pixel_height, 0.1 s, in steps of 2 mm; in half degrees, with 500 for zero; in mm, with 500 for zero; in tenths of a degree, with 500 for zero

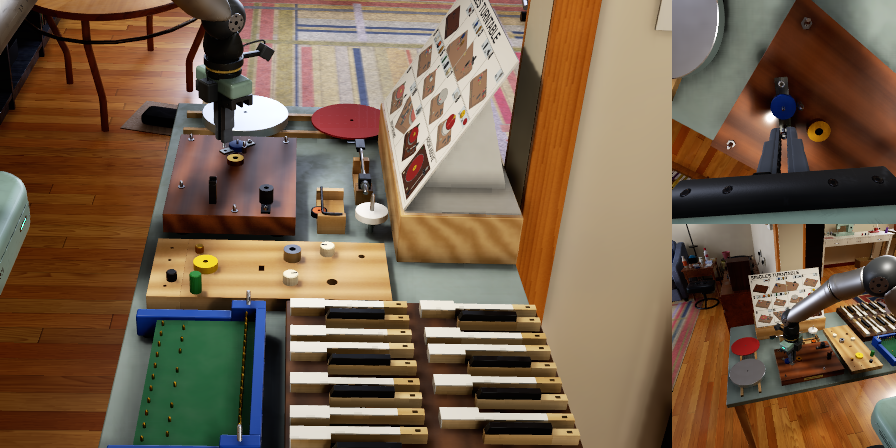R -166 827 1690, 0 100 0, 66 0 -75, 7. Base. Camera 1673, 2 51 86, 100 -5 0

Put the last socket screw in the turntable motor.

R223134422500500500493 B500500500
